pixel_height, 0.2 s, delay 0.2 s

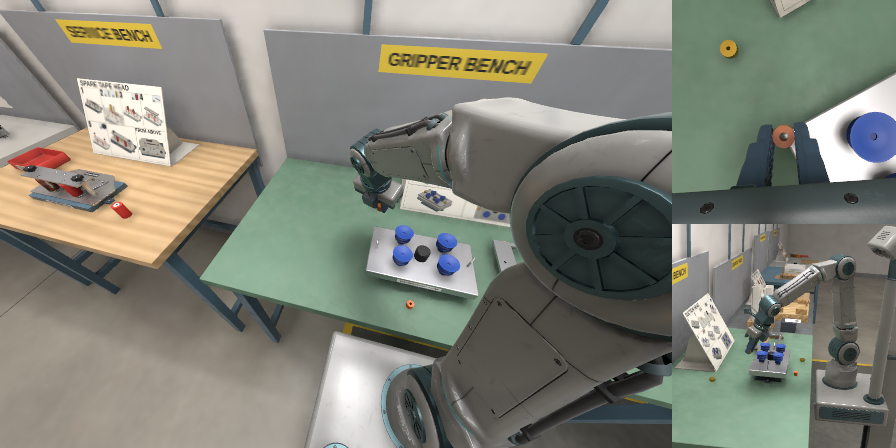R 124 437 450, 24 92 31, 78 0 -62, 17. Base. Head 14 49. Camera 589, 0 75 66, 100 0 0

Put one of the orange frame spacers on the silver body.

R379227144499500500483 B500500500 E499500
